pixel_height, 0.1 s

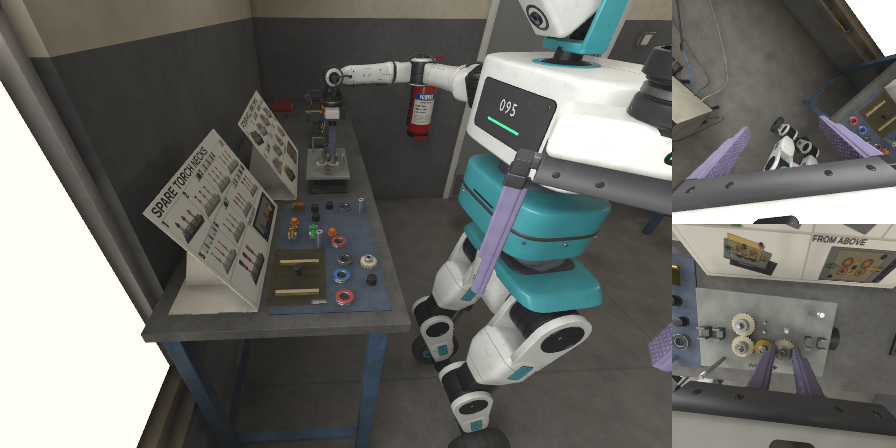R -10 447 1083, 0 100 0, -1 0 100, 30. L 205 219 173, 0 100 0, -84 0 55, 128. Base. Camera 542, 0 59 81, 100 -1 0

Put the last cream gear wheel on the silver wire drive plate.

R331149099 L563309323500500500500 B500500500
